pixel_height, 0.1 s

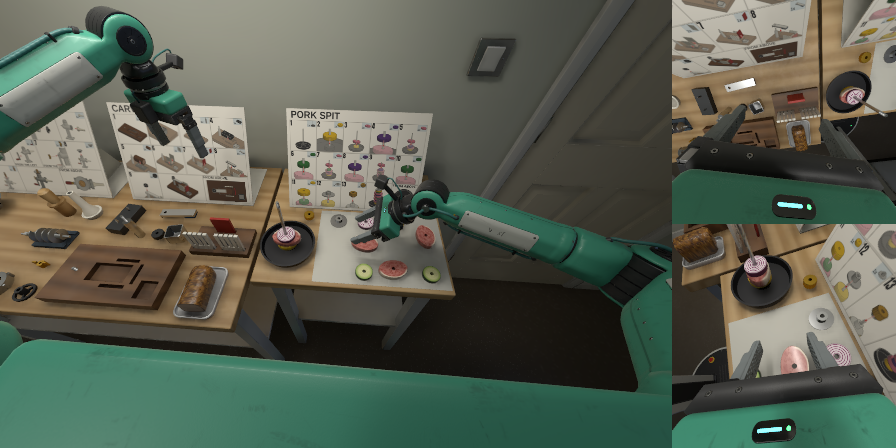R 61 537 405, -69 71 15, 21 0 98, 66. L -358 339 499, 0 100 0, 91 0 -40, 110. Base. Head 5 52. Camera 622, 0 79 62, 100 0 0

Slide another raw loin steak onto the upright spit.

R365231070500502500500 L181144283 B500500500
